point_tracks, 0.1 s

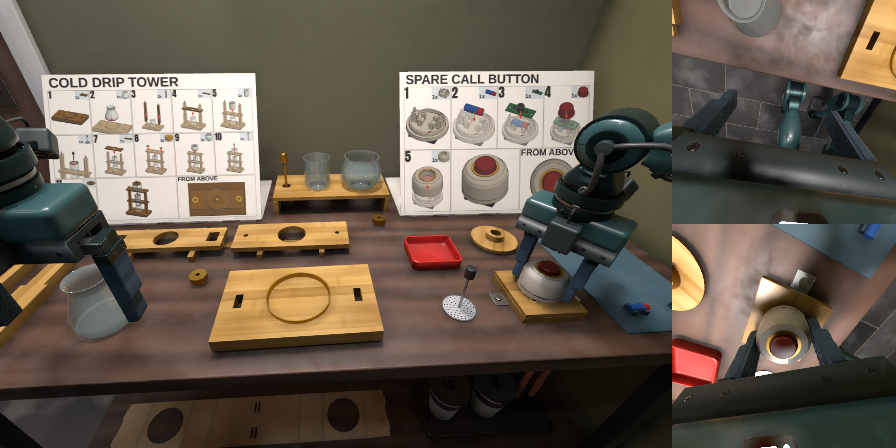R 305 81 457, -1 83 56, 64 43 -64, 58. L -254 80 295, 0 83 56, 100 -3 4, 110. Base. Camera 363, 0 -83 -56
0: (578.9, 208.3, 0.390)
1: (516.0, 264.6, 0.481)
2: (572.5, 293.5, 0.432)
10: (-9.9, 195.7, 0.228)
11: (138.1, 304.4, 0.298)
12: (-3.0, 309.3, 0.293)
base: (0.000, 0.000, 0.000)

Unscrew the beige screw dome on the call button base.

0: (578.8, 208.3, 0.390)
1: (518.4, 268.0, 0.475)
2: (570.3, 289.5, 0.438)
10: (-9.4, 195.5, 0.229)
11: (138.4, 304.2, 0.298)
12: (-2.7, 309.0, 0.293)
